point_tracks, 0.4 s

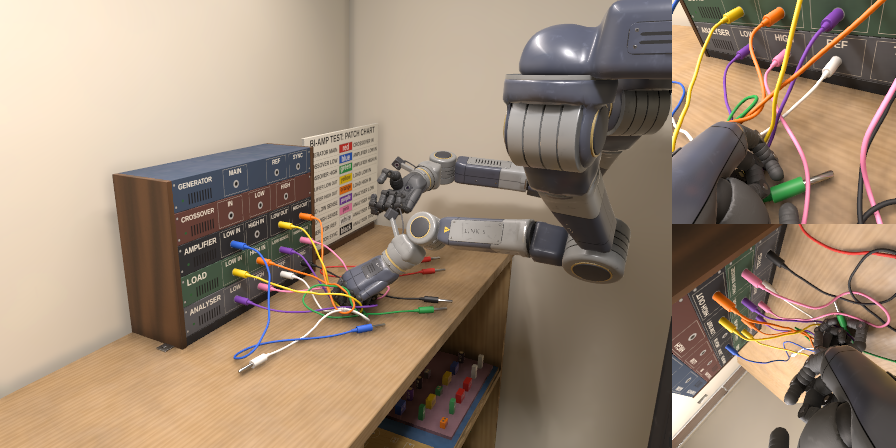R 87 -79 1187, -59 -19 -78, -38 93 6, 12, tips 17 28 107, 17 66 108, 7 44 74, -10 41 66, -21 39 59. L 38 171 1158, -15 75 65, 94 -10 33, 12, tips 18 -28 106, 17 -66 108, 6 -43 74, -10 -40 66, -22 -39 60. Base. Camera 1311, -1 -96 -28
0: (401.5, 199.4, 1.280)
1: (377.2, 180.1, 1.186)
2: (371.7, 193.7, 1.187)
3: (0.017, 0.028, 0.107)
4: (0.017, 0.066, 0.108)
5: (0.007, 0.044, 0.074)
6: (-0.010, 0.041, 0.066)
7: (-0.021, 0.039, 0.059)
10: (363.0, 263.6, 1.080)
11: (359.7, 301.3, 1.164)
12: (346.0, 303.6, 1.153)
13: (0.018, -0.028, 0.106)
14: (0.017, -0.066, 0.108)
15: (0.006, -0.043, 0.074)
16: (-0.010, -0.040, 0.066)
17: (-0.022, -0.039, 0.060)
base: (0.000, 0.000, 0.000)

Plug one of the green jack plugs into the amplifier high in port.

0: (401.6, 199.3, 1.280)
1: (377.4, 180.0, 1.185)
2: (371.7, 193.7, 1.187)
3: (0.017, 0.027, 0.106)
5: (0.006, 0.044, 0.073)
10: (363.2, 265.0, 1.081)
11: (359.3, 302.7, 1.164)
12: (347.2, 304.8, 1.155)
13: (0.018, -0.032, 0.106)
14: (0.018, -0.062, 0.108)
15: (0.006, -0.043, 0.075)
17: (-0.021, -0.039, 0.060)
